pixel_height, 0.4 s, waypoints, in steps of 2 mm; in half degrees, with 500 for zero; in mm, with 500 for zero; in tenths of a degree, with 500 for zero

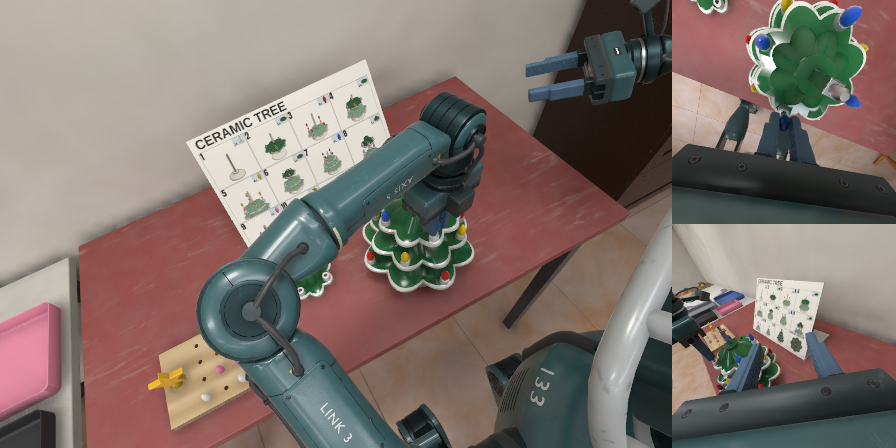R 274 407 528, -95 26 20, 20 0 98, 56. L 91 508 329, 0 100 0, 81 0 59, 14. Base. Camera 1518, -12 82 56, 99 15 0

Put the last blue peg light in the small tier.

R534080556 L435227499500500500496 B499500500
